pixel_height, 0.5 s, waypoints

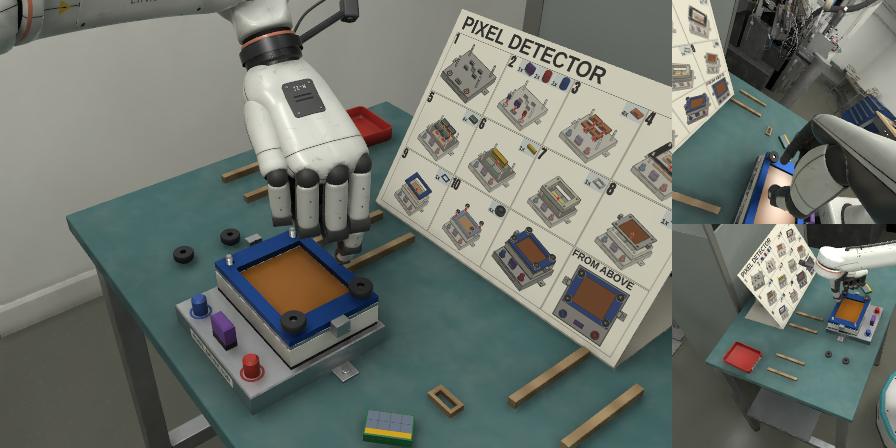R -15 479 639, 0 100 1, 47 1 -88, 23, tips 21 36 177, 22 98 178, 9 61 106, -14 57 94, -30 56 84. Base. Camera 611, -1 59 81, 100 2 0

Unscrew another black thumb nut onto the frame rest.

R357255125500525500501t500500500i500499500m500500500r500500500l500500500 B500500500
